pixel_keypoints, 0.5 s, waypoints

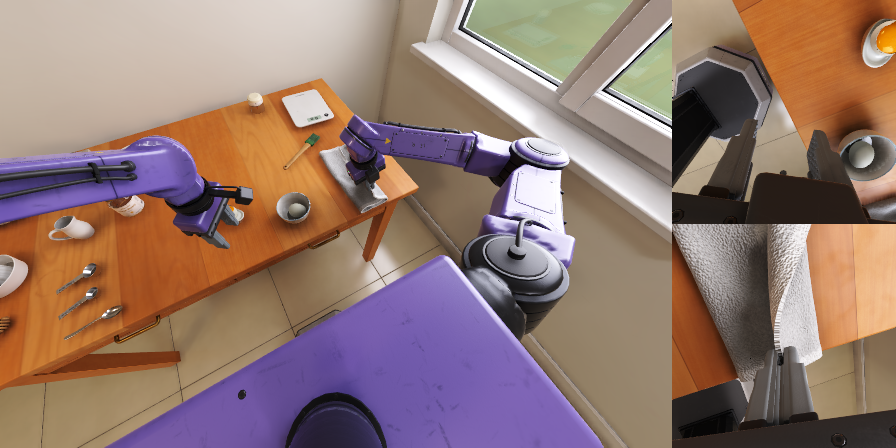R 102 -121 691, 23 36 90, 86 -51 -2, 3. L -244 19 499, 0 48 88, 13 -87 48, 47. Camera 1389, 0 -48 -88

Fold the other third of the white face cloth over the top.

R513430554521460546524456545 L362466499395492500385532500
